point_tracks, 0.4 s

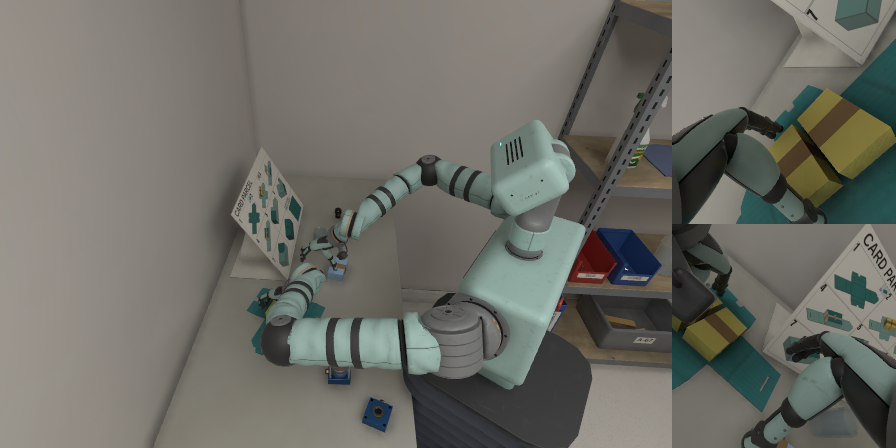R -54 123 1220, -3 78 62, -93 -24 26, 81, tips 12 -15 101, 18 94 102, 3 93 103. L -164 253 1165, -3 79 62, 93 25 -26, 81, tips 13 16 100, 18 -90 104, 3 -93 104. Base. Camera 958, 3 -78 -62
0: (317.7, 233.1, 1.146)
1: (332.8, 267.2, 1.207)
2: (302.8, 258.4, 1.234)
3: (0.012, -0.015, 0.101)
4: (0.018, 0.094, 0.102)
5: (0.003, 0.093, 0.103)
10: (277.1, 280.4, 1.091)
11: (294.9, 313.8, 1.152)
12: (264.3, 303.5, 1.179)
13: (0.013, 0.016, 0.100)
14: (0.018, -0.090, 0.104)
15: (0.003, -0.093, 0.104)
base: (0.000, 0.000, 0.000)

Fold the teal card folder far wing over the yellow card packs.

0: (317.7, 233.0, 1.145)
1: (332.8, 267.2, 1.207)
2: (302.8, 258.4, 1.234)
5: (0.003, 0.094, 0.103)
10: (275.5, 264.4, 1.052)
11: (294.0, 299.9, 1.113)
12: (262.4, 289.6, 1.139)
13: (0.013, 0.015, 0.100)
14: (0.018, -0.094, 0.102)
15: (0.003, -0.093, 0.103)
